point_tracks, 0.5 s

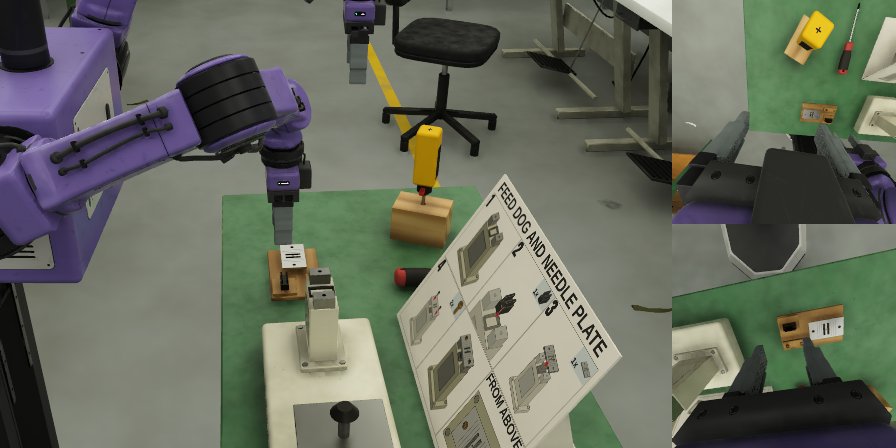R -88 6 1287, -3 86 51, -12 -51 85, 51. L 36 -279 1390, -2 86 52, 3 52 -85, 94. Base. Camera 812, 2 -86 -52
0: (280.7, 160.7, 1.225)
1: (282.6, 237.9, 1.256)
2: (280.0, 215.5, 1.317)
10: (357.9, -2.7, 1.328)
11: (357.0, 77.0, 1.342)
12: (353.7, 54.6, 1.439)
base: (0.000, 0.000, 0.000)

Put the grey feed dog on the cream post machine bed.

0: (281.2, 189.7, 1.262)
1: (283.7, 263.3, 1.296)
2: (281.0, 241.7, 1.352)
10: (358.0, -2.6, 1.328)
11: (357.1, 77.0, 1.342)
12: (353.8, 54.7, 1.439)
